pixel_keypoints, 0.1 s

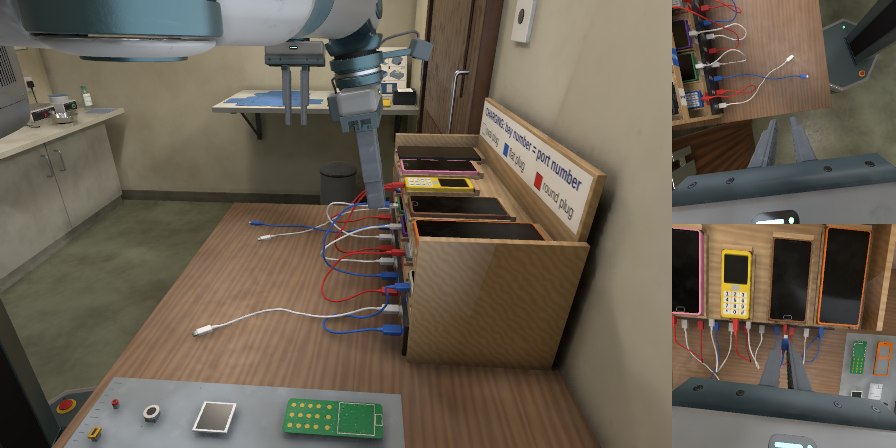R 61 -40 614, 18 89 42, -15 45 -88, 11. L -92 -240 937, -1 97 25, -100 -4 8, 24. Camera 416, 0 -89 -45

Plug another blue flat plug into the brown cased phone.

R535343496547457491546464506 L459261500
